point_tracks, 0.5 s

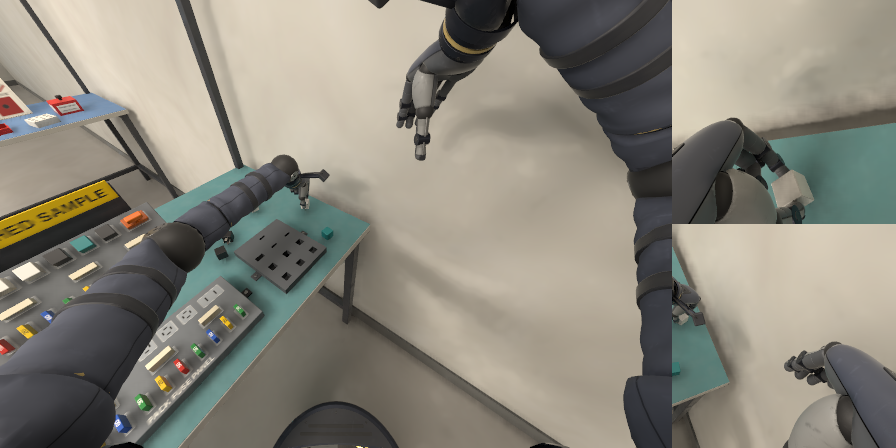R 124 -146 367, 0 71 71, 0 -71 71, 96, tips 15 -12 123, 21 106 124, 4 106 125, -13 107 122, -28 104 102. L -111 -80 801, 0 71 71, -10 70 -70, 12, tips 15 -28 124, 15 -66 125, 7 -44 66, -9 -40 59, -21 -40 54. Base. Head 0 45. Camera 555, 0 -71 -71
0: (433.3, 39.6, 0.282)
1: (420.0, 150.8, 0.326)
2: (403.0, 120.2, 0.408)
3: (0.015, -0.012, 0.123)
4: (0.021, 0.106, 0.124)
5: (0.004, 0.106, 0.125)
6: (-0.013, 0.107, 0.122)
7: (-0.028, 0.104, 0.102)
10: (300.4, 171.4, 0.716)
11: (303.1, 203.4, 0.790)
12: (304.9, 197.7, 0.812)
13: (0.015, -0.028, 0.124)
14: (0.015, -0.066, 0.125)
15: (0.007, -0.044, 0.066)
16: (-0.009, -0.040, 0.059)
17: (-0.021, -0.040, 0.054)
base: (0.000, 0.000, 0.000)
head: (0.002, 0.786)

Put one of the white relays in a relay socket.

0: (433.2, 39.4, 0.282)
1: (420.0, 150.8, 0.325)
2: (403.0, 120.2, 0.407)
10: (292.3, 165.1, 0.652)
11: (296.6, 199.4, 0.730)
12: (297.6, 195.6, 0.744)
13: (0.016, -0.039, 0.121)
14: (0.017, -0.054, 0.122)
15: (0.007, -0.045, 0.063)
16: (-0.010, -0.041, 0.057)
17: (-0.021, -0.041, 0.051)
